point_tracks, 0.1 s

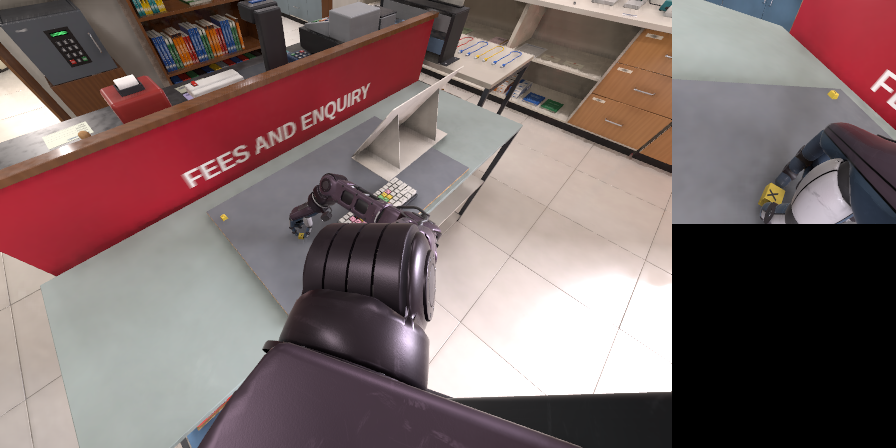R -108 30 774, -3 77 64, -99 -11 9, 7, tips 13 26 105, 13 54 105, 6 37 62, -9 34 56, -18 33 50. Base. Head -72 54. Camera 675, 0 -58 -81
0: (298.0, 201.0, 0.698)
1: (304.6, 233.2, 0.773)
2: (296.2, 232.2, 0.775)
3: (0.013, 0.026, 0.105)
4: (0.013, 0.054, 0.105)
5: (0.006, 0.037, 0.062)
6: (-0.009, 0.034, 0.056)
7: (-0.018, 0.033, 0.050)
base: (0.000, 0.000, 0.000)
head: (-1.264, 0.948)

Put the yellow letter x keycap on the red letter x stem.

0: (298.0, 201.0, 0.698)
1: (303.6, 233.1, 0.773)
2: (297.2, 232.3, 0.775)
3: (0.013, 0.031, 0.105)
4: (0.014, 0.050, 0.105)
5: (0.006, 0.037, 0.061)
6: (-0.009, 0.033, 0.056)
